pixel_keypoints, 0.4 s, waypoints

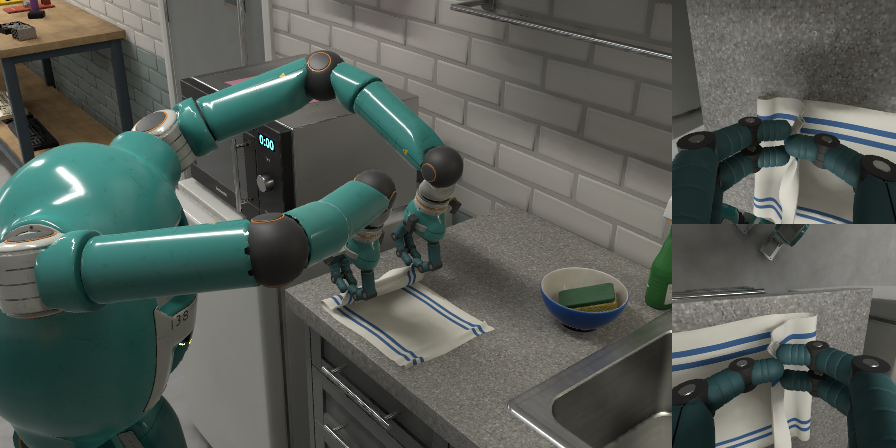R 22 119 1400, -16 73 66, -56 -62 55, 0, tips 0 -9 128, 12 2 130, -12 4 130. L 146 75 1479, -15 74 66, 57 61 -55, 0, tips 0 9 129, 12 -3 130, -12 -2 130. Camera 805, -2 -89 -46

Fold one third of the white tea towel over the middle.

R542577483527642490521630489t500504498i500495498m500497498 L608534484591600491585588490t500495497i500506497m500503498
